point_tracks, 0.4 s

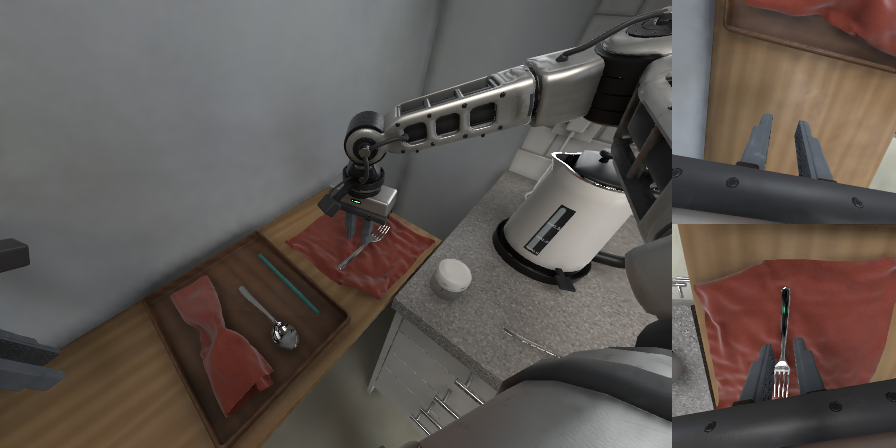R 46 22 512, 0 71 71, -87 -34 34, 22. L -348 170 296, 9 64 77, 71 50 -50, 26. Base. Head -22 45. Camera 442, 0 -71 -71
0: (361.5, 186.3, 0.427)
1: (366.7, 237.3, 0.505)
2: (348.3, 230.0, 0.519)
10: (-101.3, 337.2, 0.205)
11: (45.4, 381.6, 0.285)
12: (40.4, 351.5, 0.308)
base: (0.000, 0.000, 0.000)
head: (-0.384, 0.785)

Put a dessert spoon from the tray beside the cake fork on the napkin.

0: (344.3, 191.1, 0.402)
1: (352.8, 241.9, 0.483)
2: (333.1, 237.8, 0.491)
10: (-101.3, 337.2, 0.204)
11: (45.5, 381.6, 0.285)
12: (40.5, 351.5, 0.308)
head: (-0.383, 0.785)
